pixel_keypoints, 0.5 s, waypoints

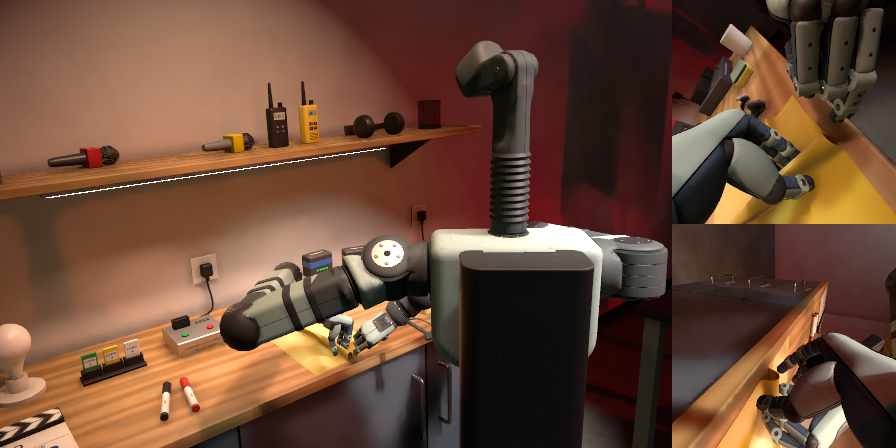R 66 305 1282, -39 63 67, -76 20 -62, 20, tips 13 17 105, 13 62 105, 6 37 62, -8 34 55. L 19 315 1335, 7 96 27, -75 23 -62, 15, tips 13 -12 104, 18 -39 104, 3 -40 105, -10 -39 103. Camera 1514, -6 -97 -25

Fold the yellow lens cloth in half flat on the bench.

R548648501531681499521687502t500500500i500500500m500500499r500500500 L503621500503688504509683497t500484498i499506497m500503499r500501500
